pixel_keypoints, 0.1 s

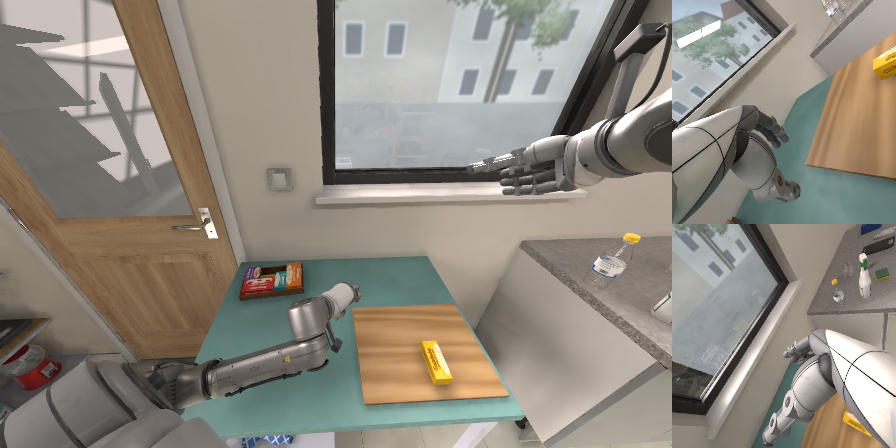R 281 -95 398, -53 -1 85, 85 7 53, 104, tips 9 -10 133, 25 112 135, 7 113 135, -11 113 131. L 33 264 709, 8 56 83, -67 64 -37, 63, tips 12 -11 134, 25 -91 135, 7 -90 135, -11 -44 71. Base. Camera 691, 0 -85 -52

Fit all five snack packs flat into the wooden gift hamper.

R757393500638408499671429500 L525610476513646472535617473t500501500m500500500r500500500 B500500500
